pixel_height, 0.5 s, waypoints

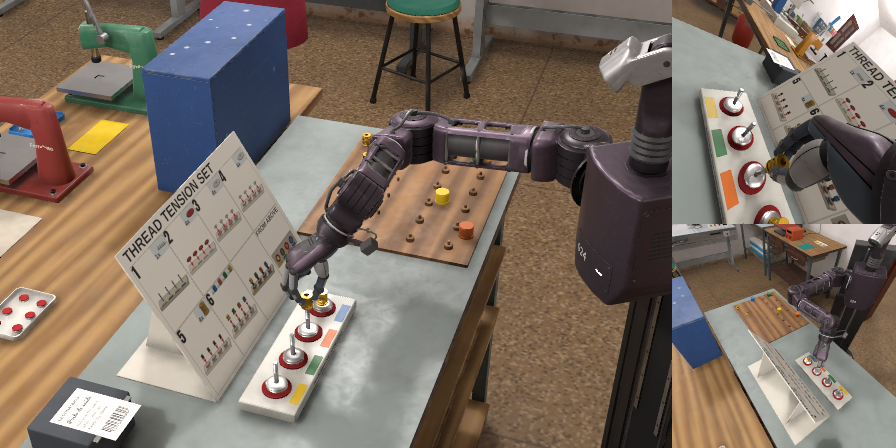R -65 1019 1271, 0 100 0, -96 0 -27, 12, tips 12 28 104, 19 51 105, 5 53 105, -9 36 47, -18 35 43. Base. Camera 1127, -1 57 82, 100 2 0

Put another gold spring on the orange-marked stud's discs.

R307299101500500500488t501509498i500497499m499493497r500500500l500500500 B500500500
